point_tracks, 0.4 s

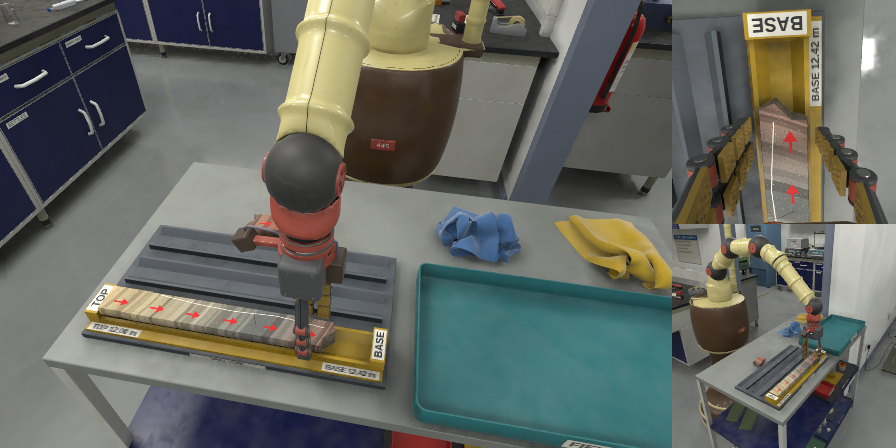R -38 153 612, -2 74 67, -18 66 -73, 63. Base. Camera 583, 3 -74 -67
0: (307.3, 272.9, 0.531)
1: (315.3, 303.9, 0.642)
2: (302.7, 351.1, 0.581)
base: (0.000, 0.000, 0.000)

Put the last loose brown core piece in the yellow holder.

0: (305.7, 260.1, 0.519)
1: (313.6, 295.9, 0.627)
2: (301.9, 338.4, 0.572)
